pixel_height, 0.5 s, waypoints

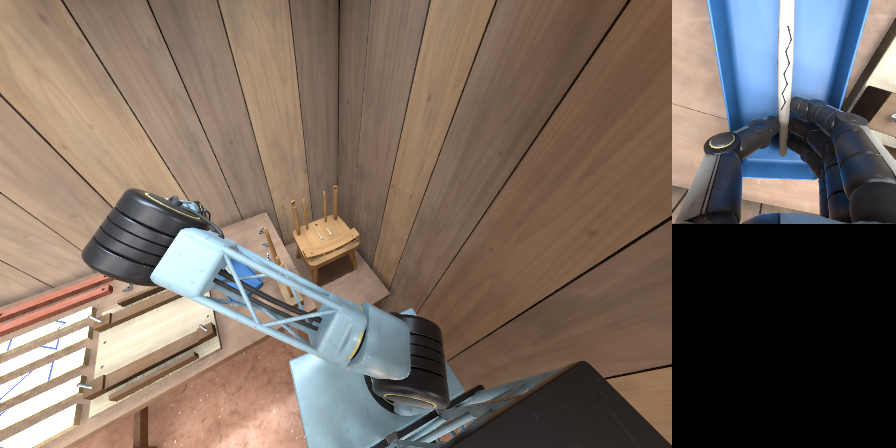R -486 804 532, 0 100 0, -69 0 -73, 8, tips 0 -17 175, 30 15 177, 0 15 178, -30 15 177. Camera 1162, 0 73 68, 100 0 0

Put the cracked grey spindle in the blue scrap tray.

R221261357500500500503t500498500i500502500m500501500r500501500
